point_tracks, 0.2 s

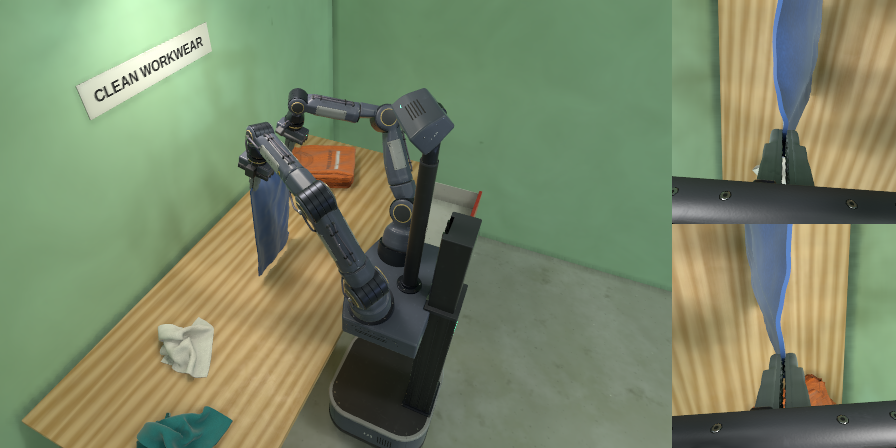R -180 -274 1645, -23 64 74, -88 -46 12, 2. L -280 -129 1489, -22 64 74, 88 45 -13, 3. Base. Camera 2184, -1 -73 -68
0: (292.3, 124.8, 1.557)
1: (289.9, 151.7, 1.644)
2: (284.8, 149.1, 1.646)
10: (256.3, 159.0, 1.401)
11: (256.0, 186.8, 1.487)
12: (250.2, 183.7, 1.490)
base: (0.000, 0.000, 0.000)

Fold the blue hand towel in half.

0: (291.6, 125.7, 1.562)
1: (288.9, 152.2, 1.649)
2: (284.3, 149.9, 1.651)
10: (255.8, 159.6, 1.406)
11: (255.7, 187.3, 1.493)
12: (249.3, 184.0, 1.496)
